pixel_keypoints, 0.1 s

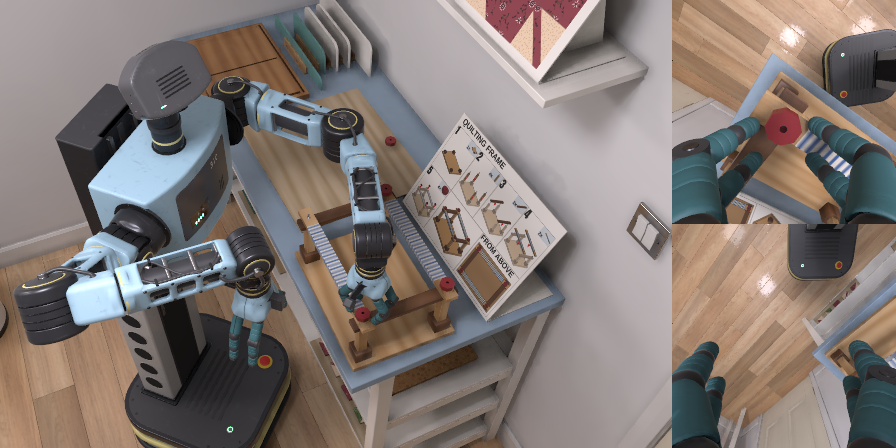R -141 189 1308, -2 64 77, 36 -71 60, 112, tips 19 -66 131, 19 66 131, -19 66 131, -19 -66 131. L 65 173 1496, -1 65 76, -85 -40 33, 42, tips 19 29 132, 19 -29 131, -19 -28 131, -19 29 131. Base. Camera 2259, 1 -65 -76

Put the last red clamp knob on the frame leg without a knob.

R418595500407696499437611500 L526569500508622492541618509t500500500i500500500m500500500r500500501 B500500500
